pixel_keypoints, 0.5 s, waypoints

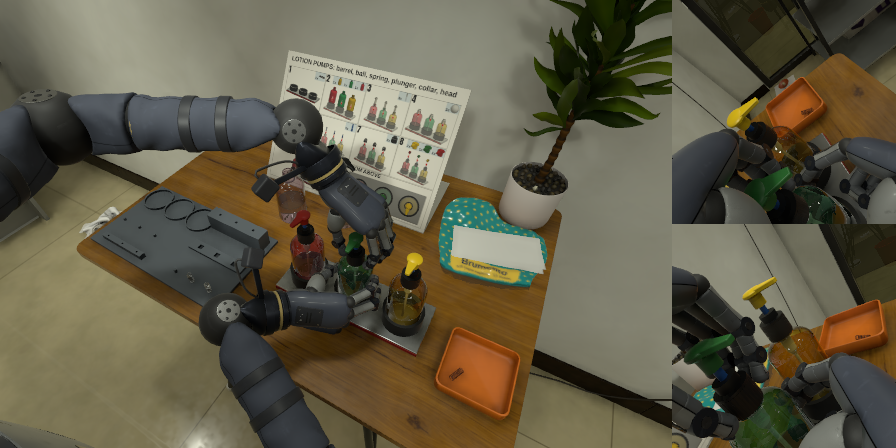R 31 90 637, 48 -35 81, 86 35 -36, 53, tips 15 13 125, 23 81 125, 7 81 125, -10 42 57, -22 41 52. L 31 49 599, 1 69 72, -87 -35 35, 31, tips 15 -25 125, 21 -71 125, 4 -70 125, -13 -70 122, -28 -71 109. Base. Camera 604, -1 -69 -72

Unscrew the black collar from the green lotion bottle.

R481634500502567496532587504t503543487i498478496m499477493r500500500l501499501 L521462500511539493525549507t503470489i499515496m500509497r500505500l500504500 B500500500
